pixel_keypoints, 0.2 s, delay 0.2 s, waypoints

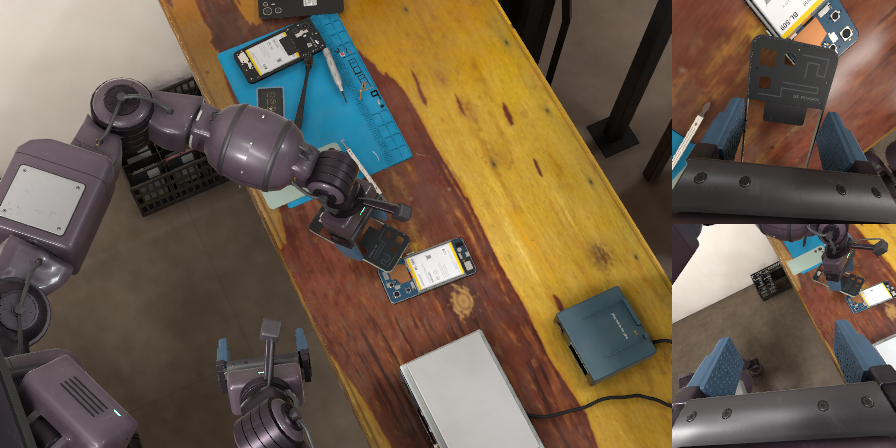R -100 172 1535, -10 -50 86, 99 -13 4, 94. L 48 14 1921, 31 51 80, -51 80 -32, 75. Camera 2600, -3 -38 -92

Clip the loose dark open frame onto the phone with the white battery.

R431769500 L535458498522541501567513491
